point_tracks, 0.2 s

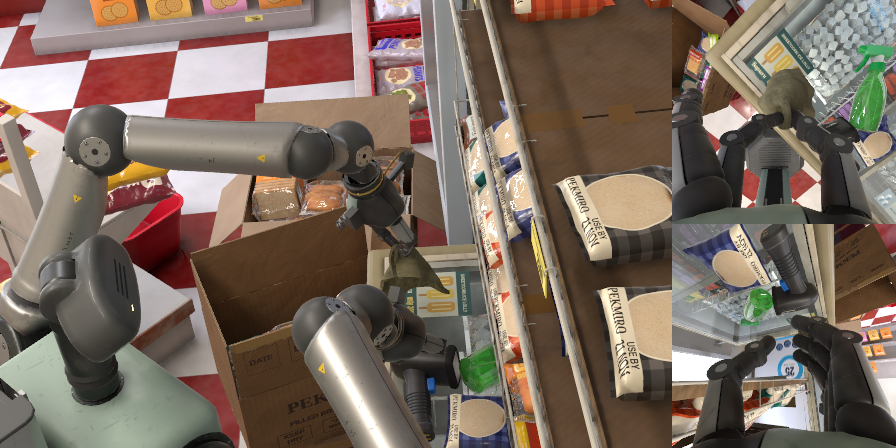R 106 167 1562, 32 24 92, -92 -15 36, 19, tips 0 -19 145, 23 17 147, 0 18 147, -23 17 147. L 96 32 1768, 34 61 72, 66 39 -64, 3, tips 0 14 146, 23 -90 139, 0 -7 144, -23 -104 128. Camera 2109, -11 -78 -61
0: (387.2, 329.7, 1.452)
1: (424.1, 345.5, 1.555)
2: (397.9, 340.3, 1.569)
3: (0.000, -0.019, 0.145)
4: (0.023, 0.017, 0.147)
5: (0.000, 0.018, 0.147)
6: (-0.023, 0.017, 0.147)
10: (371.7, 195.6, 1.682)
11: (401.0, 246.0, 1.761)
12: (390.8, 240.0, 1.776)
13: (0.000, 0.014, 0.146)
14: (0.023, -0.090, 0.139)
15: (0.000, -0.007, 0.144)
16: (-0.023, -0.104, 0.128)

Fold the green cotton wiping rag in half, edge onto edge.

0: (387.3, 330.0, 1.452)
1: (424.3, 345.7, 1.555)
2: (397.9, 340.5, 1.569)
3: (0.000, -0.020, 0.145)
10: (367.0, 201.1, 1.684)
11: (401.6, 248.4, 1.762)
12: (394.0, 242.6, 1.776)
13: (0.000, 0.011, 0.145)
15: (0.000, -0.001, 0.141)
